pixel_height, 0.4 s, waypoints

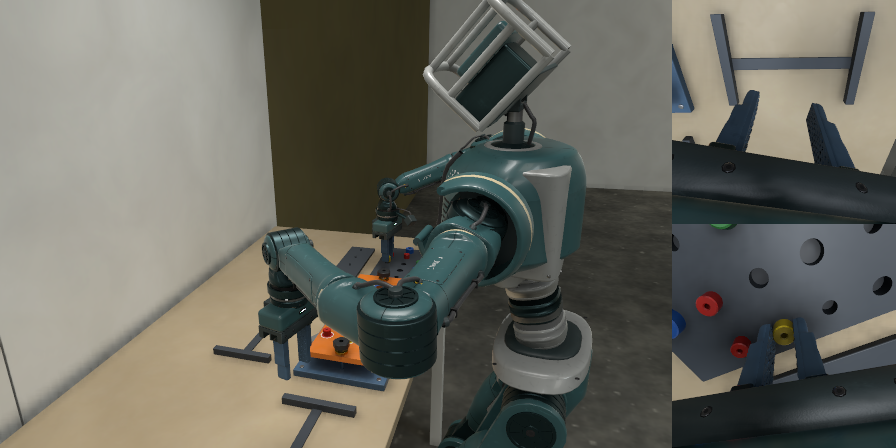R 133 660 1550, -1 100 -1, -50 -2 -87, 19. L -89 533 804, 0 100 1, -54 0 -84, 47. Base. Camera 699, -1 34 94, 100 4 0

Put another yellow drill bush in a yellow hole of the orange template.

R385244084500499500489 L294362167499501500500 B500500500
